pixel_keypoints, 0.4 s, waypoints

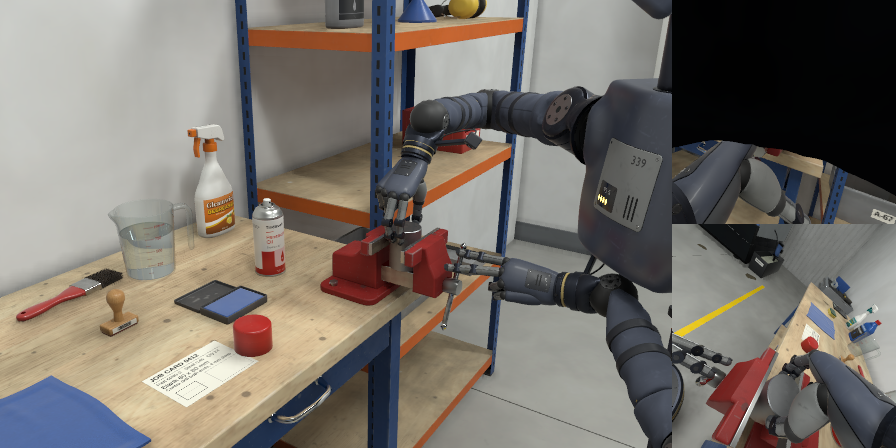R 132 14 1165, 1 94 35, -59 29 -75, 53, tips 15 13 124, 24 81 126, 7 81 125, -10 43 56, -22 42 51. L 300 100 1160, -29 17 94, 91 35 22, 96, tips 15 12 123, 29 -137 105, -6 -154 101, -9 -33 67, -20 -34 63. Camera 1458, -1 -94 -35

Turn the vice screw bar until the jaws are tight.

R570418500576503495560516505t501524496i499490499m500488497r500500500l500500500 L697567509685592507633561508t500500500i501502502m500500500r500500500l501500500
